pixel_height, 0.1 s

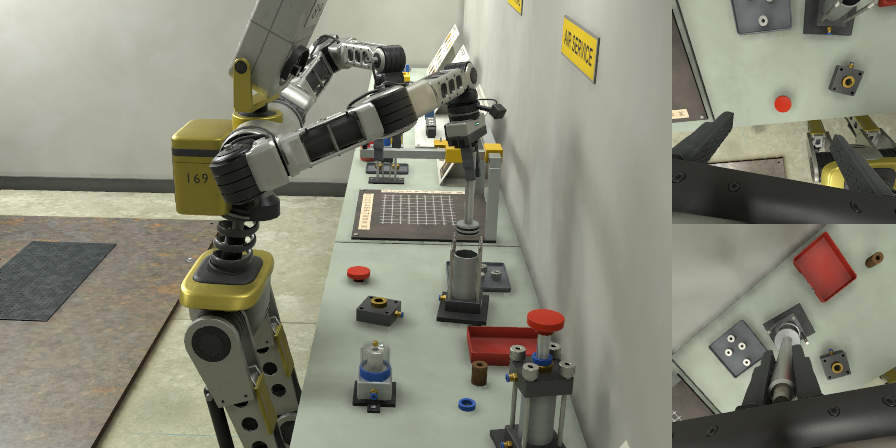R 294 535 1786, 17 98 -9, -48 0 -87, 20. L 120 525 1948, 0 100 0, -40 0 -92, 110. Base. Camera 865, 0 34 94, 100 0 0

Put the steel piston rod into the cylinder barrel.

R472171332500500500481 L387148341 B500500500
